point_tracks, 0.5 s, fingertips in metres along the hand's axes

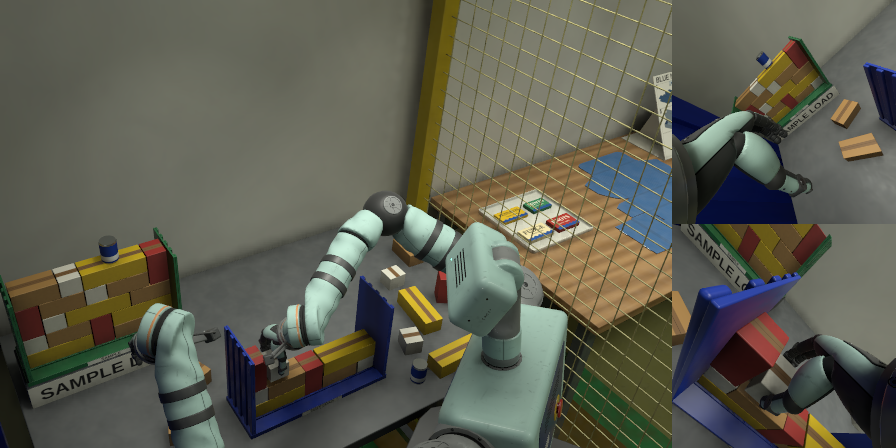R -127 280 1421, -6 81 58, -53 -52 67, 45, tips 13 9 104, 18 67 105, 4 67 105. L -313 252 1194, -5 81 59, 65 47 -59, 63, tips 13 -2 105, 18 -77 105, 3 -77 105. Base. Camera 1188, 5 -82 -58
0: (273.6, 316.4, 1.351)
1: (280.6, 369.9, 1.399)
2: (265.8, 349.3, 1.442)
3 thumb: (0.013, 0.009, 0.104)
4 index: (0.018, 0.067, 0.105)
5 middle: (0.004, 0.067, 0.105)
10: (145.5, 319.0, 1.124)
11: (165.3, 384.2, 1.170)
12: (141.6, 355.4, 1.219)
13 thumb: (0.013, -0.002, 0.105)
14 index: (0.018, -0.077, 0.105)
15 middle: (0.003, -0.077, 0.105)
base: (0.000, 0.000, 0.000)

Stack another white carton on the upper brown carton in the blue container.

0: (271.7, 319.9, 1.354)
1: (276.7, 370.7, 1.407)
2: (265.2, 354.8, 1.440)
3 thumb: (0.014, 0.027, 0.102)
4 index: (0.018, 0.056, 0.103)
5 middle: (0.004, 0.060, 0.104)
10: (145.7, 318.8, 1.124)
11: (165.4, 384.1, 1.170)
12: (141.6, 355.2, 1.219)
